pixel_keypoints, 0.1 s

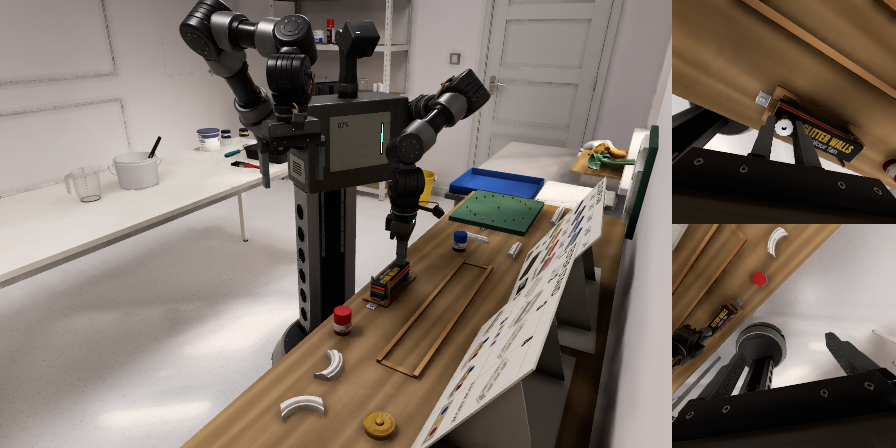R -89 -98 951, 0 92 40, -89 19 -42, 110. L 173 88 1193, 0 92 40, -32 38 -87, 25. Base. Camera 622, 0 -92 -40

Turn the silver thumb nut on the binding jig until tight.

R455344500 L567485501559551507569544493 B500500500
